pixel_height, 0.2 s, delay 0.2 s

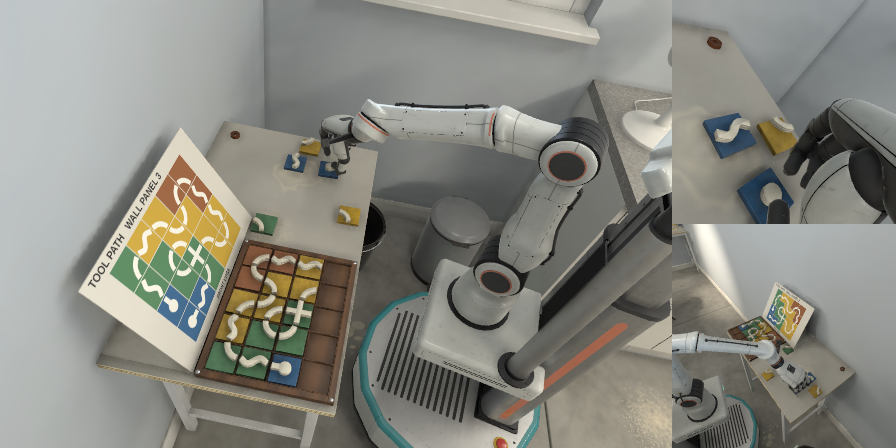R 87 891 959, -2 100 4, -38 -4 92, 18, tips 24 39 154, 24 94 157, 9 62 105, -14 57 93, -31 55 84. Base. Camera 930, 9 77 63, 99 -11 0

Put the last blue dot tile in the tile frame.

R330160036502501501499t500500500i500500500m500500500r500500500l500500500 B500500500
